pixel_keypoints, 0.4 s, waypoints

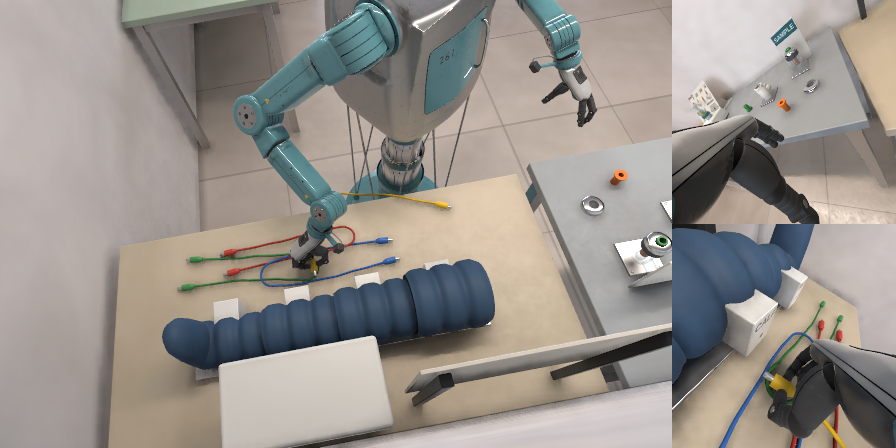R -57 115 1176, 30 58 76, -95 26 17, 5, tips 18 33 106, 18 60 108, 6 45 63. L 642 -319 1217, 7 44 90, -70 -62 36, 96, tips 15 12 123, 21 -106 124, 4 -106 125. Base. Camera 1928, -7 -44 -90

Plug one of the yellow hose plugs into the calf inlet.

R448532497472566496466568496t500506496i501492496m500500500 B500500500
